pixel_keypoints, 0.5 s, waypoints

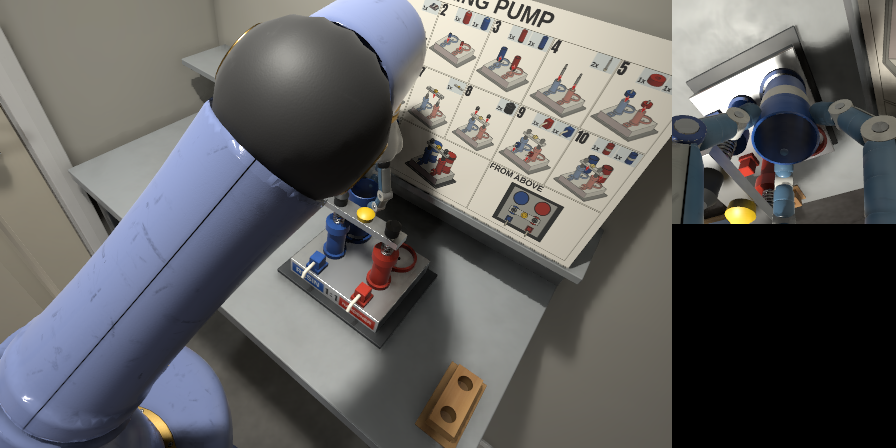R 47 -55 665, -8 68 73, 99 10 2, 47, tips 0 -30 146, 28 16 146, -28 16 146. Base. Camera 589, 8 -68 -73

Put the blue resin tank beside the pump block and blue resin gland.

R535364502509450502540455501t500515494i480489491m520489492
